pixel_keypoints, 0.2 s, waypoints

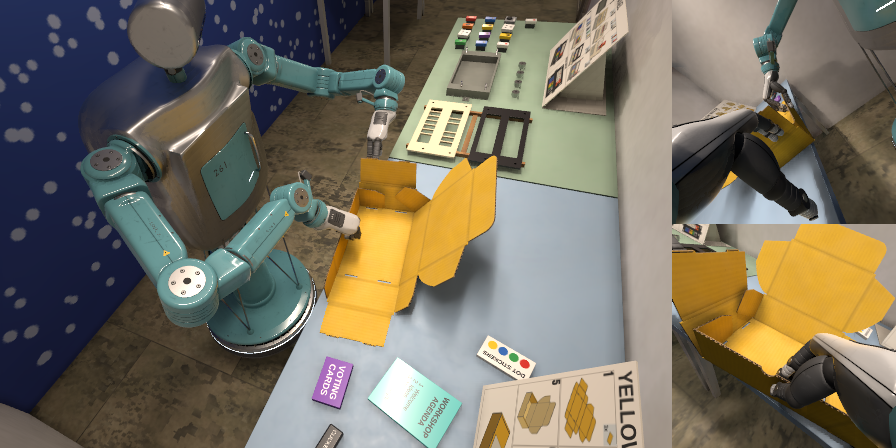R 26 21 984, 9 33 94, 96 21 -17, 0, tips 15 38 124, 21 49 125, 5 51 125. L 114 -180 1094, 5 81 58, 26 -57 78, 96, tips 15 12 123, 21 -106 124, 4 -107 125. Base. Camera 1590, -11 -65 -75

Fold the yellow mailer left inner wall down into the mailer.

R506489507505512506513515506t504531485i497475487m499498499 L539345492542395488536418498t500485502i500513502m500510500 B500500500
